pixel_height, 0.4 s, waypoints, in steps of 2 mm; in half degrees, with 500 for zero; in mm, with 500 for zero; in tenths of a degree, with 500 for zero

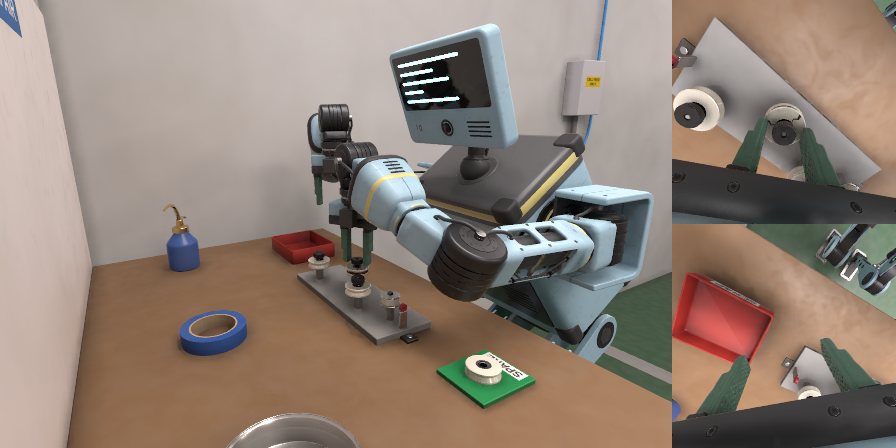R -6 210 1024, 0 100 0, 94 0 -35, 80. L 38 291 811, 0 100 0, 84 0 -54, 38. Base. Camera 1223, -1 26 97, 100 3 0

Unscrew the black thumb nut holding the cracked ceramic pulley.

L356257466500557500500 B500500500
